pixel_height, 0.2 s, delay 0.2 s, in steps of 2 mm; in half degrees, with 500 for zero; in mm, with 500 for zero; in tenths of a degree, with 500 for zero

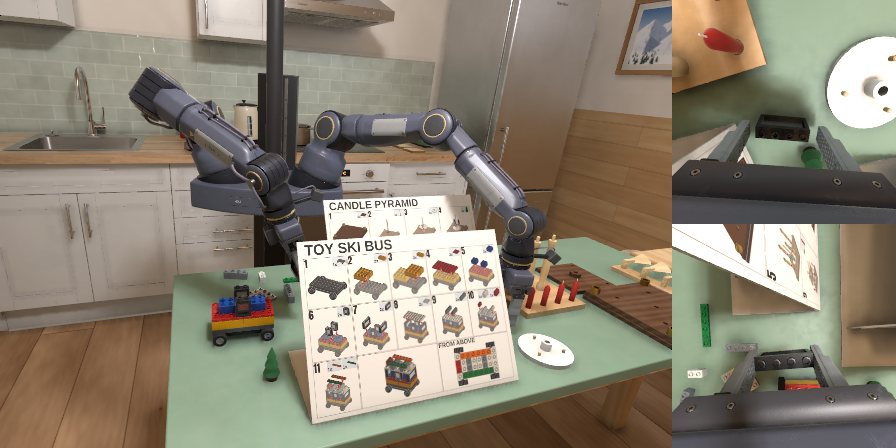R -59 399 814, 30 95 12, 37 0 -93, 63. L 440 498 837, -1 100 0, -3 0 -100, 82. Base. Camera 1298, 2 34 94, 100 -6 0

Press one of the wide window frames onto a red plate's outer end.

R247261462501507500490 L502314391499500499460 B500500500
